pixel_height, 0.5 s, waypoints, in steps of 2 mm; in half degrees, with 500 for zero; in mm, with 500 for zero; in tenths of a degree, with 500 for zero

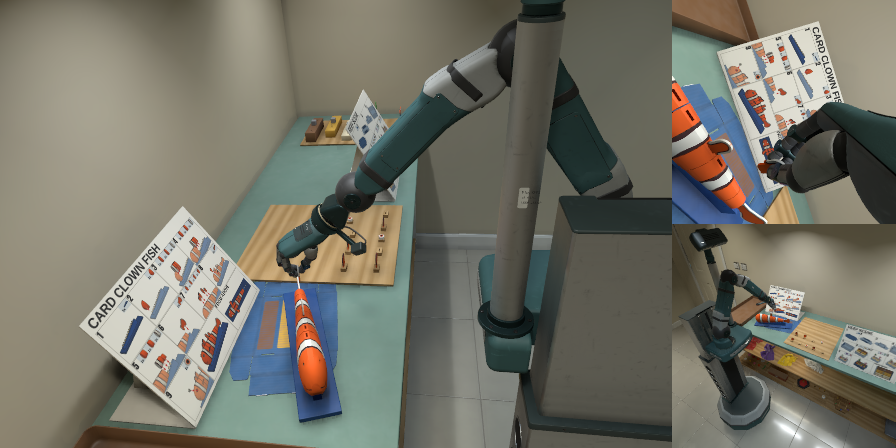R -138 612 832, -13 93 35, -98 -6 -20, 0, tips 16 40 124, 23 54 125, 7 53 125. Base. Camera 1637, -5 52 85, 100 9 0

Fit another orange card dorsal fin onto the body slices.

R298279501502496498500t501511496i499496499m499493496 B500500500
